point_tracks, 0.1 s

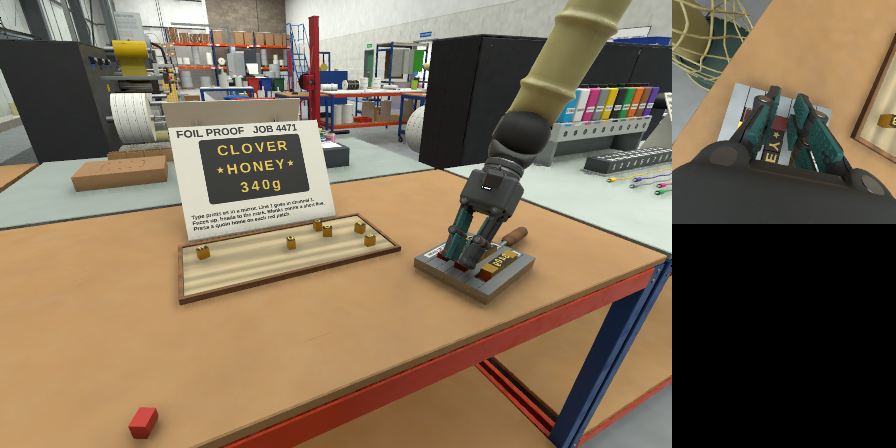R 222 53 567, -43 90 5, -63 -34 70, 20. Base. Camera 1210, 0 -90 -43
0: (490.8, 191.4, 0.561)
1: (470.8, 257.5, 0.553)
2: (450.3, 248.4, 0.581)
base: (0.000, 0.000, 0.000)

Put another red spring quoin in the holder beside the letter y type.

0: (491.1, 190.0, 0.560)
1: (469.5, 255.6, 0.554)
2: (451.8, 247.8, 0.578)
